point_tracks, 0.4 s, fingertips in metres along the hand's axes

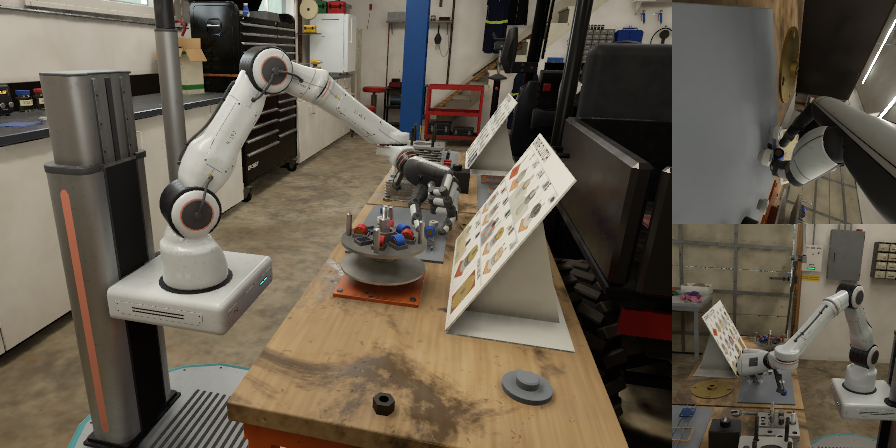R 231 7 1184, -22 78 -59, 97 10 -24, 15, tips 21 41 177, 22 92 179, 9 62 98, -14 58 88, -31 56 80. Base. Camera 419, 1 -94 -33
0: (436.1, 189.0, 1.254)
1: (423.8, 225.2, 1.188)
2: (438.4, 226.6, 1.180)
3 thumb: (0.021, 0.041, 0.177)
4 index: (0.022, 0.092, 0.179)
5 middle: (0.009, 0.062, 0.098)
6 ring: (-0.014, 0.058, 0.088)
7 little: (-0.031, 0.056, 0.080)
base: (0.000, 0.000, 0.000)

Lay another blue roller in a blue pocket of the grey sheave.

0: (435.5, 178.7, 1.244)
1: (424.6, 215.8, 1.179)
2: (439.0, 217.4, 1.173)
4 index: (0.021, 0.092, 0.178)
5 middle: (0.009, 0.062, 0.104)
6 ring: (-0.014, 0.058, 0.093)
7 little: (-0.031, 0.056, 0.083)
